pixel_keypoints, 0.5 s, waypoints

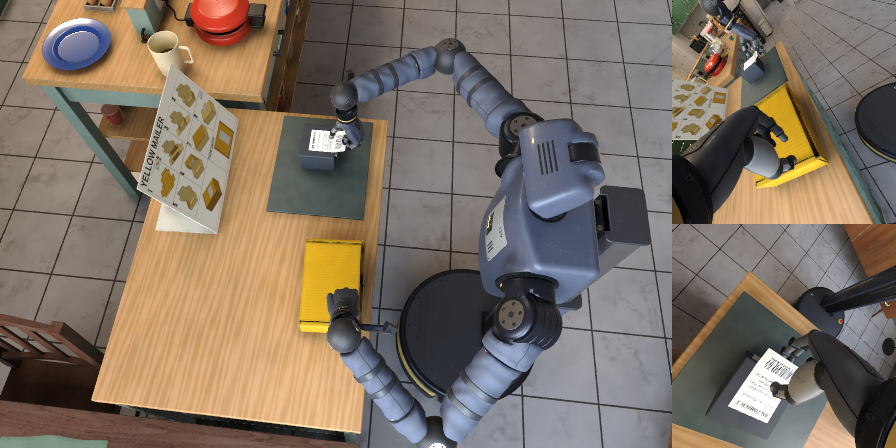R 11 -260 1606, -52 31 80, 85 32 43, 33, tips 15 23 125, 23 70 125, 6 71 125, -10 41 66, -21 39 60. L 37 224 1336, 3 43 90, 1 90 -43, 13, tips 15 -27 125, 15 -66 125, 6 -43 75, -10 -40 66, -21 -39 59. Base. Camera 2304, -3 -43 -90

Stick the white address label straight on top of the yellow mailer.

R527346503500370505510377500t500509500i500492500m500492500l500500500 L513609500t500500500i500500500m500500500r500500500l500500500 B500500500
